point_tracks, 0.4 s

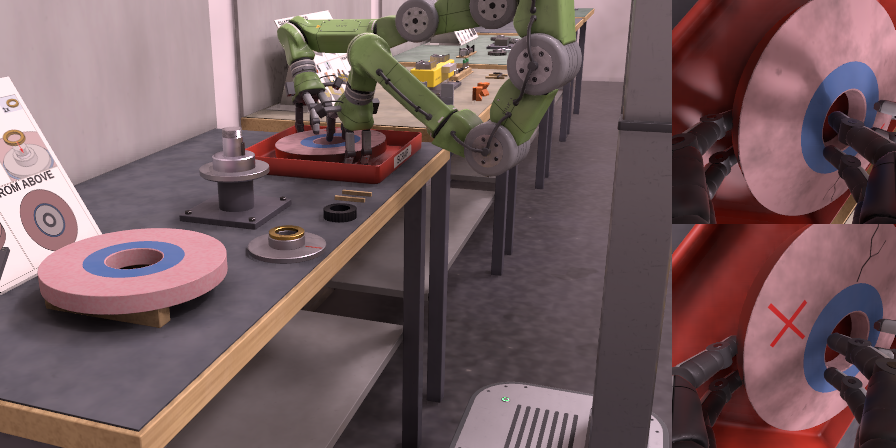R -44 -209 1832, 20 96 -17, 30 -23 -93, 77, tips 19 -45 147, 18 48 147, -18 48 147, -18 -46 147. L 20 -159 1682, -17 66 73, -33 -74 59, 77, tips 18 48 147, 18 -45 147, -18 -45 147, -18 48 147. Base. Camera 439, -2 -95 -33
0: (306.2, 86.2, 1.852)
1: (310.6, 140.6, 1.877)
2: (322.2, 126.9, 1.787)
3: (0.019, -0.045, 0.147)
4: (0.018, 0.048, 0.147)
5: (-0.018, 0.048, 0.147)
6: (-0.018, -0.046, 0.147)
10: (354.7, 106.5, 1.595)
11: (336.8, 134.3, 1.711)
12: (351.8, 165.0, 1.653)
13: (0.018, 0.048, 0.147)
14: (0.018, -0.045, 0.147)
15: (-0.018, -0.045, 0.147)
16: (-0.018, 0.048, 0.147)
base: (0.000, 0.000, 0.000)

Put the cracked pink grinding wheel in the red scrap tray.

0: (305.9, 83.8, 1.848)
1: (310.4, 137.4, 1.869)
2: (320.6, 126.7, 1.793)
3: (0.018, -0.036, 0.146)
6: (-0.018, -0.044, 0.147)
10: (354.5, 103.8, 1.594)
11: (338.3, 135.4, 1.705)
12: (351.1, 160.6, 1.654)
14: (0.018, -0.034, 0.146)
15: (-0.018, -0.048, 0.147)
16: (-0.018, 0.047, 0.147)
